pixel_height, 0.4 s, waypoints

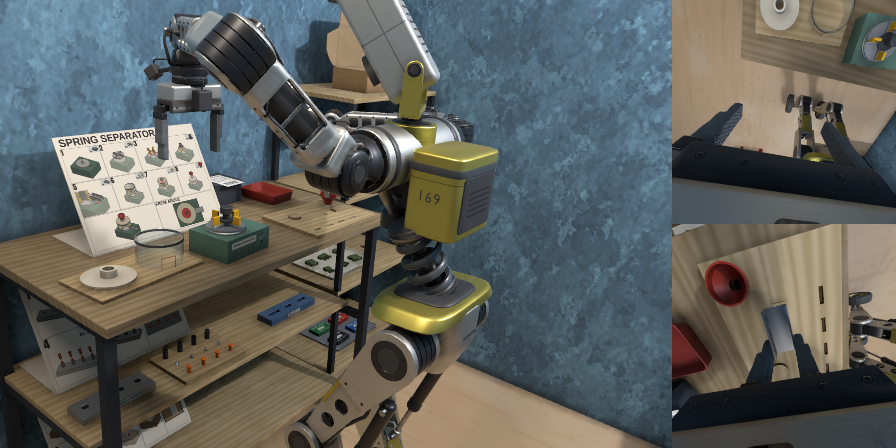R 11 476 1703, 0 100 0, 79 0 -61, 28. L -257 241 1061, 0 100 0, 62 0 79, 110. Base. Camera 573, 3 33 94, 100 -8 0

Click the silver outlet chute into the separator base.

R326184105500500500472 B500500500
